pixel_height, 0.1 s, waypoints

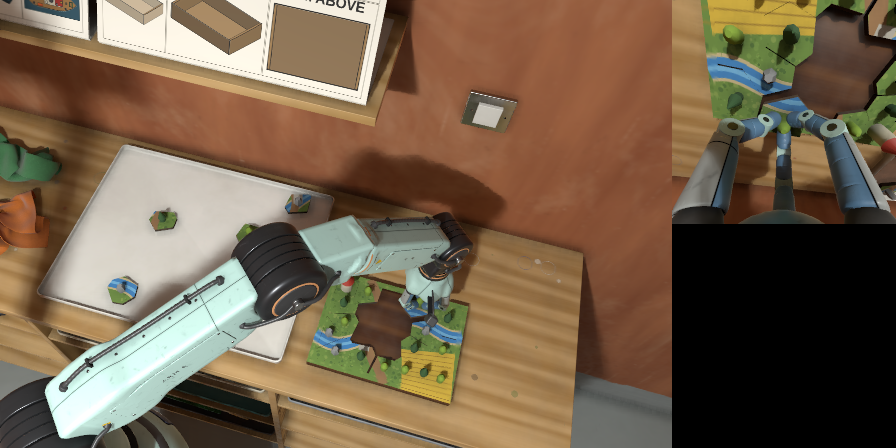R 222 1135 509, 0 100 0, -83 0 55, 10, tips 0 -13 146, 10 6 146, -12 7 146. Base. Camera 1200, 4 85 52, 100 -4 0

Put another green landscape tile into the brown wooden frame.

R418305044500500500490t500513493i483490489m517490490 B500500500
